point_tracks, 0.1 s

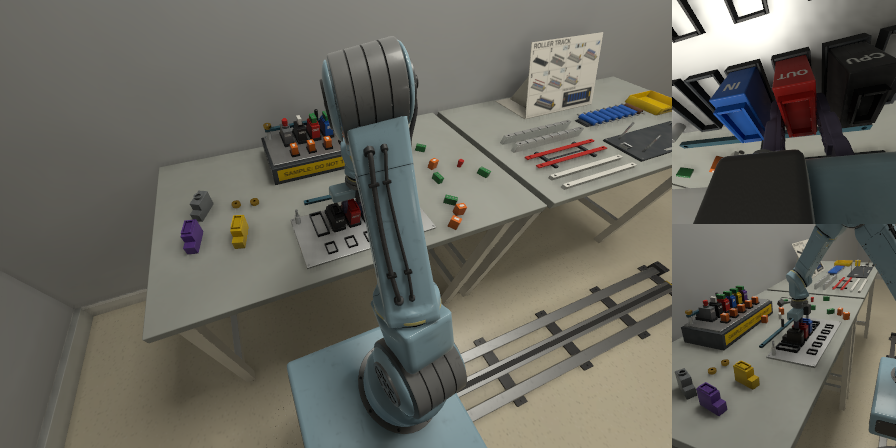R 59 -54 783, 0 65 76, -94 26 -22, 29. Base. Head -20 50. Camera 617, 0 -64 -76
0: (357.4, 172.9, 0.692)
1: (362.4, 202.9, 0.788)
2: (347.2, 207.0, 0.777)
base: (0.000, 0.000, 0.000)
head: (-0.358, 0.872)

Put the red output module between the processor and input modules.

0: (357.4, 173.9, 0.694)
1: (357.9, 204.8, 0.787)
2: (351.7, 206.5, 0.783)
